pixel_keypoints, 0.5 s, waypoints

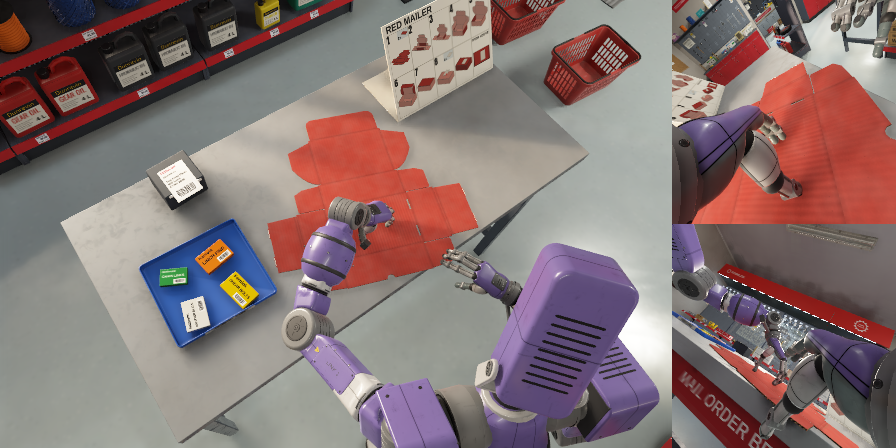R 309 131 1280, -74 -14 66, -45 -63 -64, 96, tips 15 -12 123, 21 106 124, 4 106 125, -13 107 122. L 108 17 1352, -6 43 90, -82 50 -29, 70, tips 15 -5 125, 21 -89 125, 4 -91 125, -12 -90 122. Base. Camera 1235, 6 -43 -90

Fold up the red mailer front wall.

R648575513t500500500r500500500 L533472499516513499539491498t501500499i500500501m500500500r500500500 B500500500
